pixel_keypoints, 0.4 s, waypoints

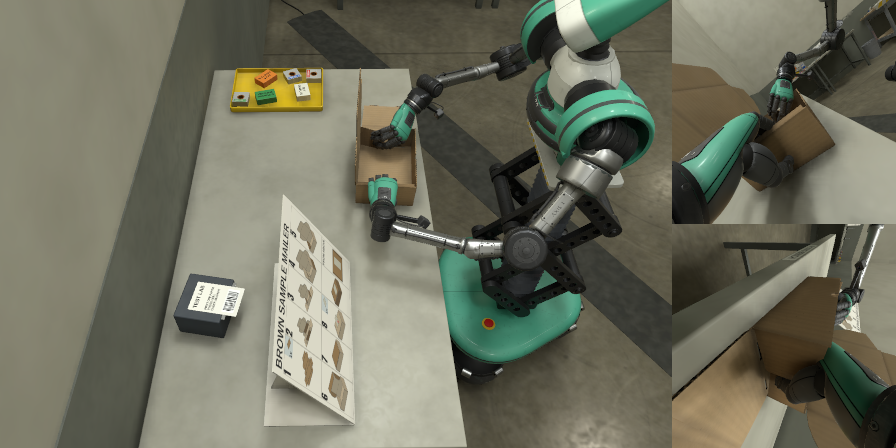R 127 -246 1727, -80 33 50, 0 83 -55, 0, tips 16 43 122, 21 55 126, 7 51 126, -12 47 121, -27 49 109. L 142 -76 1582, 4 12 99, -8 99 -11, 16, tips 16 -36 120, 21 -68 125, 4 -67 124, -12 -68 121, -28 -75 109. Base. Camera 1208, 0 -63 -77

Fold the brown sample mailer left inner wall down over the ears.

R574354504540373505540385502t500535479i498475487m499487493r502493497l500500500 L551466514550472515550461512t501486496i499513497m501505499r500501500l500501500 B500500500
